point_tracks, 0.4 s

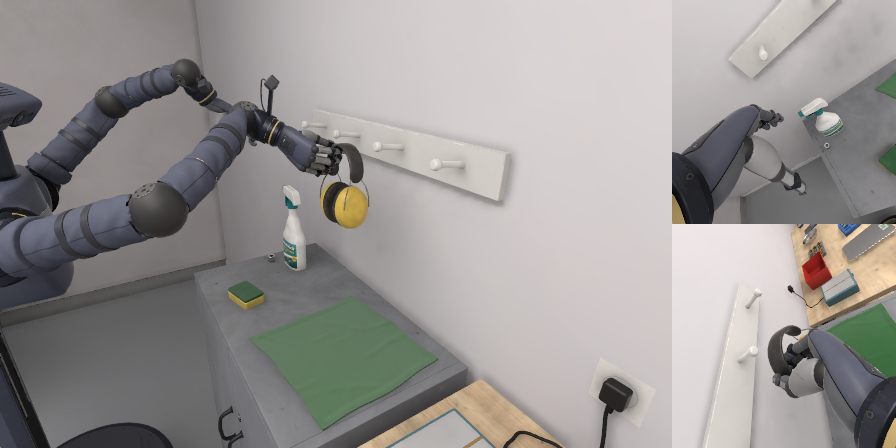R 5 -170 899, 85 3 53, 36 70 -62, 5, tips 16 34 124, 22 56 126, 4 51 124, -13 50 121, -28 60 108. L -299 -235 1138, 0 92 39, -86 20 -47, 96, tips 15 12 123, 21 -106 124, 4 -106 125, -13 -107 122, -28 -104 102. Camera 645, 0 -92 -39
0: (290.5, 142.5, 0.835)
1: (335.4, 146.8, 0.906)
2: (339.3, 153.0, 0.891)
3: (0.016, 0.034, 0.124)
4: (0.022, 0.056, 0.126)
5: (0.004, 0.051, 0.124)
6: (-0.013, 0.050, 0.121)
7: (-0.028, 0.060, 0.108)
10: (229.0, 100.5, 1.091)
11: (213.5, 145.1, 1.111)
12: (252.3, 141.1, 1.166)
13: (0.015, 0.012, 0.123)
14: (0.021, -0.106, 0.124)
15: (0.004, -0.106, 0.125)
16: (-0.013, -0.107, 0.122)
17: (-0.028, -0.104, 0.102)

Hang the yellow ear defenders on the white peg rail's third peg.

0: (298.4, 136.2, 0.836)
1: (343.7, 141.6, 0.904)
2: (346.8, 146.7, 0.891)
3: (0.010, 0.064, 0.111)
4: (0.020, 0.033, 0.115)
5: (0.004, 0.045, 0.120)
6: (-0.012, 0.045, 0.120)
10: (228.8, 100.4, 1.091)
11: (213.2, 145.0, 1.111)
12: (252.1, 141.0, 1.165)
